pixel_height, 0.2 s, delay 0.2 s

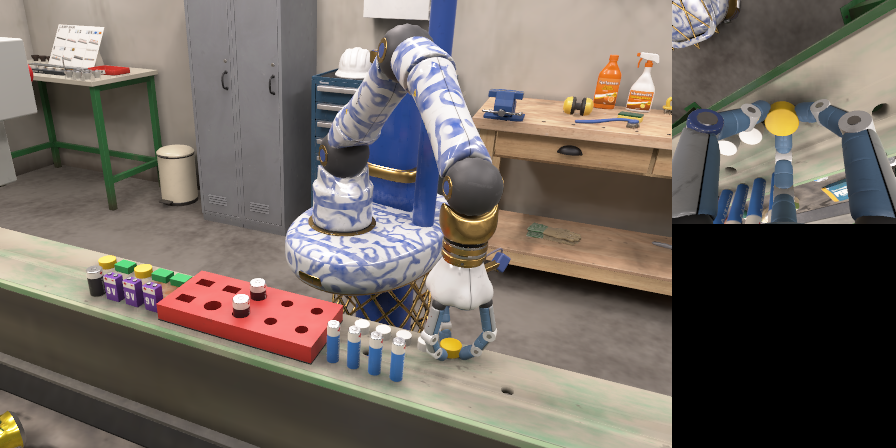R 179 478 642, 0 100 1, 13 1 -99, 24, tips 0 -23 146, 17 10 145, -16 9 145. Base. Camera 492, 1 40 91, 100 -2 0

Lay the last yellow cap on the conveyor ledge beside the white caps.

R450346015500500500501t500499500i501501500m499501500 B500500500
